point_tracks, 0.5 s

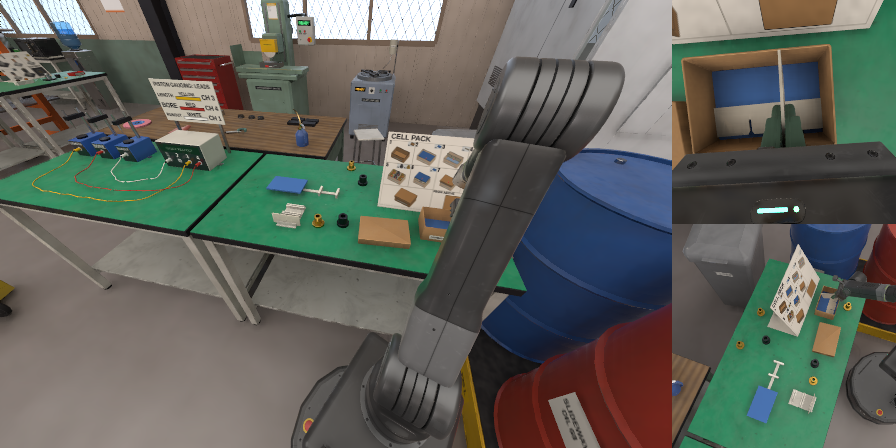R 429 -6 785, 9 39 92, 98 13 -15, 3. Base. Camera 602, 0 -73 -68
0: (473.9, 205.4, 0.675)
1: (454.1, 220.8, 0.787)
2: (460.9, 221.6, 0.783)
base: (0.000, 0.000, 0.000)

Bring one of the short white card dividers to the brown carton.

0: (474.3, 204.7, 0.675)
1: (454.8, 220.2, 0.787)
2: (460.9, 221.0, 0.784)
